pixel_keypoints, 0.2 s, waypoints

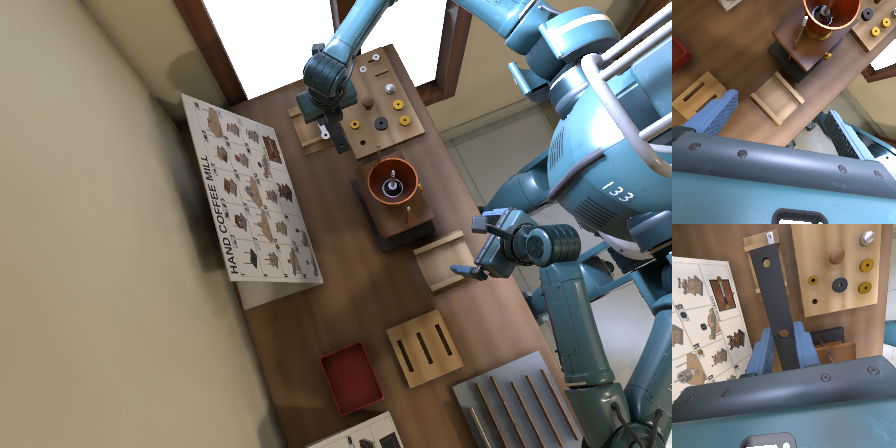R -16 -227 1162, 2 15 99, 92 -39 4, 25. L 256 35 1023, -33 1 94, 55 -81 21, 110. Base. Camera 1241, -9 -30 -95

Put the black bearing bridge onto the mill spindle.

R516332459509368463522359463 L676528500653484500618570500 B500500500
